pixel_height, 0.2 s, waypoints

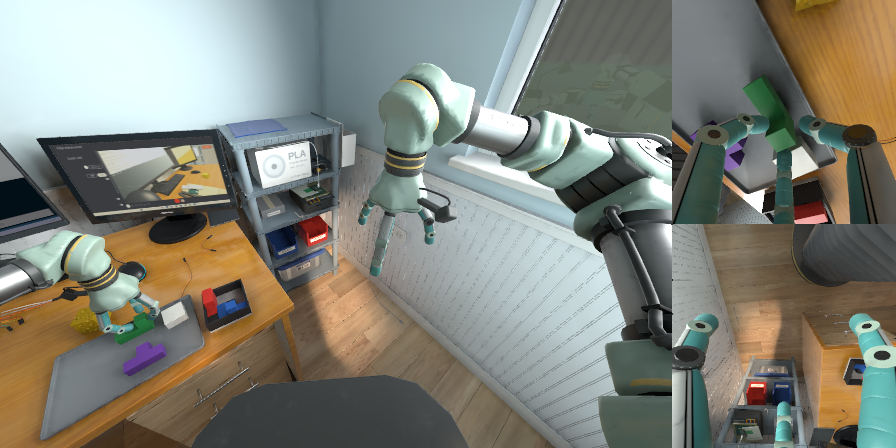R 105 297 329, 0 100 0, -100 0 -6, 142, tips 0 -82 147, 71 41 147, -71 41 147. L -518 557 314, 0 100 0, -61 0 79, 38, tips 0 27 146, 23 -13 146, -24 -14 147. Base. Camera 612, 0 62 79, 100 0 0

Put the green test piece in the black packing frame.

R388239315500500500500 L138316056500500500498t500496500i497502500m504502500 B500500500
